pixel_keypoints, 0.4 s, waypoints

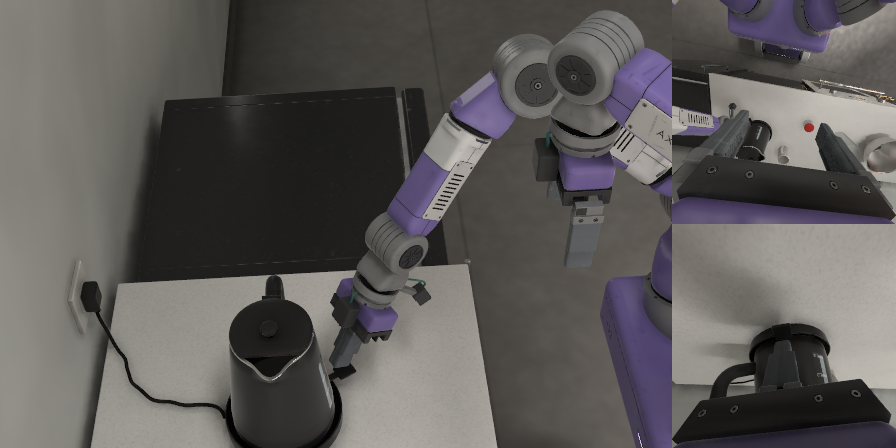R 8 206 1524, -35 81 48, 53 59 -61, 0. L 258 -2 1096, 5 70 71, 3 71 -70, 94. Camera 1305, -5 -70 -71

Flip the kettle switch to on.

R533620508501702507508715507 L743374500
